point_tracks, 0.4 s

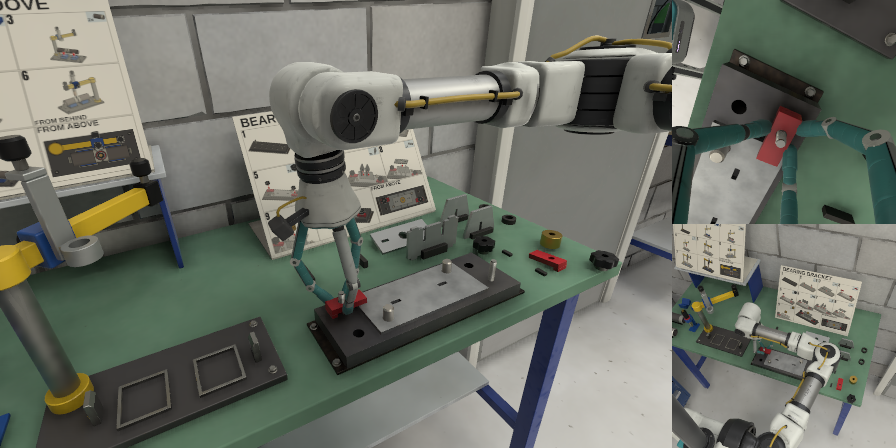R 9 112 558, 13 85 51, -36 -43 82, 24, tips 0 -20 200, 15 11 200, -10 13 202. Base. Camera 1225, -6 -89 -46
0: (330.2, 230.0, 0.497)
1: (346.4, 306.6, 0.539)
2: (335.4, 289.0, 0.576)
3: (0.000, -0.020, 0.200)
4: (0.015, 0.011, 0.200)
5: (-0.010, 0.013, 0.202)
base: (0.000, 0.000, 0.000)

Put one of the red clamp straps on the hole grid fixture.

0: (330.6, 235.0, 0.500)
1: (344.8, 307.7, 0.548)
2: (337.5, 295.7, 0.573)
3: (0.000, -0.013, 0.198)
4: (0.012, 0.004, 0.198)
5: (-0.008, 0.007, 0.201)
